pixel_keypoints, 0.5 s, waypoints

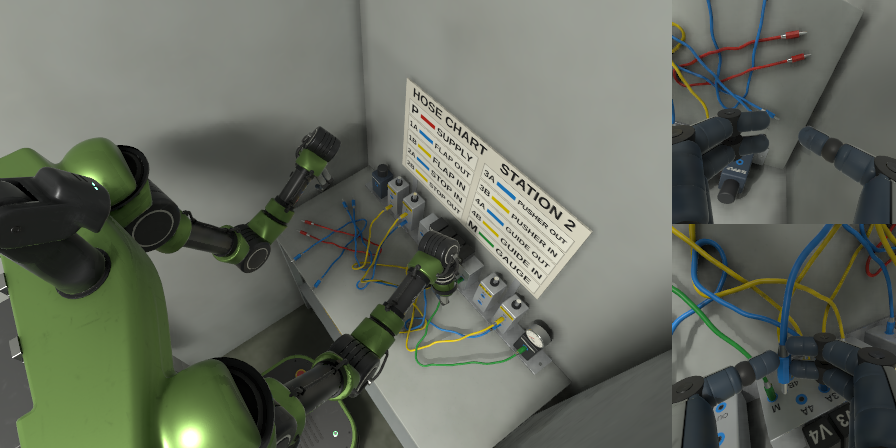R 273 174 1229, -2 23 97, -44 -88 20, 6, tips 0 -12 128, 12 10 130, -12 11 130. L -64 -131 1350, 10 52 85, -74 -53 41, 24, tips 0 21 130, 12 -20 131, -12 -20 131. Base. Camera 1277, -10 -52 -85

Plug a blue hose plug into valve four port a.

R615573527601582526598575523t500506497i500495497m500494497 L473400500473431501485443498t500500500i500500500m500500500
